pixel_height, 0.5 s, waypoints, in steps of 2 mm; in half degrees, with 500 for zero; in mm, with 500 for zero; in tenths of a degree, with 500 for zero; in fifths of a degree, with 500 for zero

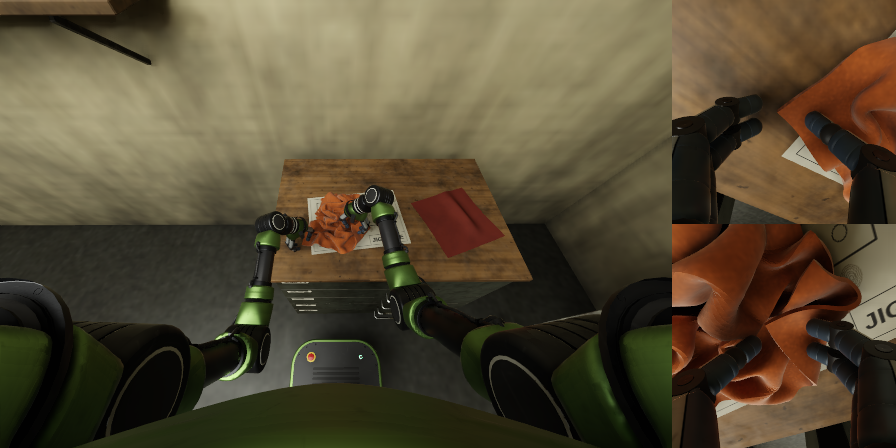R 75 801 493, 0 100 0, 94 0 -34, 39, tips 0 -28 145, 12 27 147, -12 27 147. L -138 822 434, 5 100 4, 80 -6 60, 37, tips 0 27 145, 12 -26 146, -12 -26 146. Base. Head 0 57. Camera 850, 0 84 54, 100 0 0

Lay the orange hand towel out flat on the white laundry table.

R353227022500500500499t500500500i500500500m500499500 L302242011500500500501t500501500i500499500m500499500 B500500500 E501500
